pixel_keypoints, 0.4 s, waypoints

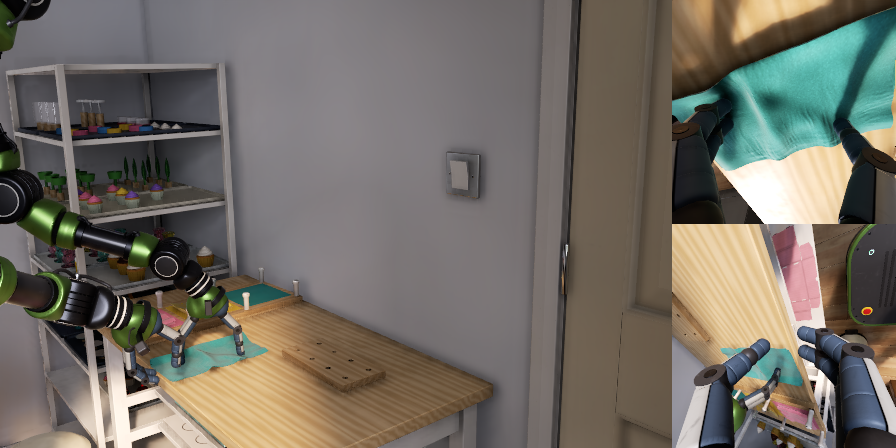R -332 275 1274, 29 79 54, -84 48 -26, 30, tips 0 -24 146, 12 23 147, -12 23 147. L -278 286 1479, 3 98 21, 97 -8 24, 113, tips 0 65 146, 12 -64 147, -12 -65 147. Base. Camera 1383, -3 -98 -21

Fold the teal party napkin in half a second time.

R299646500341701501315724500t500500500i500500500m500501500 L370602498405674498342685497t500505500i500496500m500496500 B500500500
